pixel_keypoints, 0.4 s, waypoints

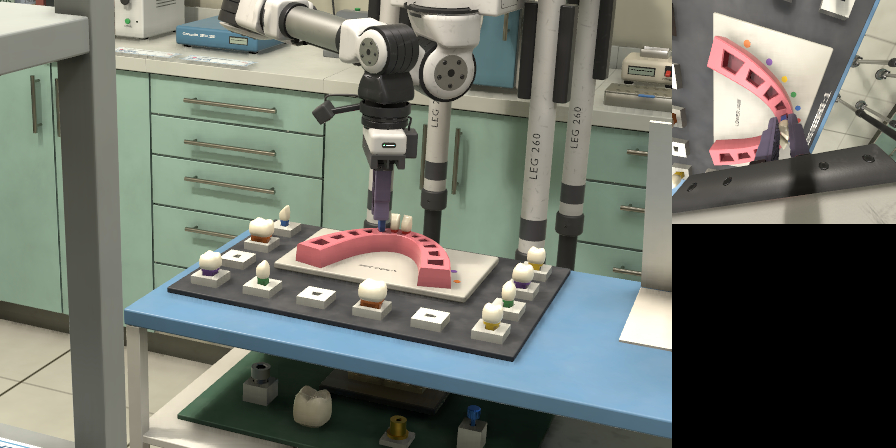R 62 -21 1565, -3 95 32, -8 -32 94, 13. Camera 554, 3 -95 -32

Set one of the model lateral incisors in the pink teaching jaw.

R547368504544497505542487502
